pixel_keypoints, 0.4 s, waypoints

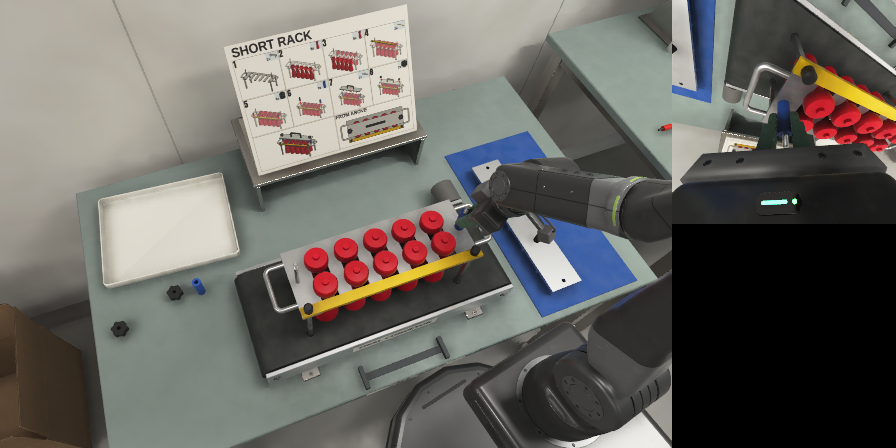R 259 -12 969, -34 24 91, -61 68 -41, 18. Base. Camera 1082, 1 -50 -87

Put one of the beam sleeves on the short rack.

R666464505634476508620504500 B500500500
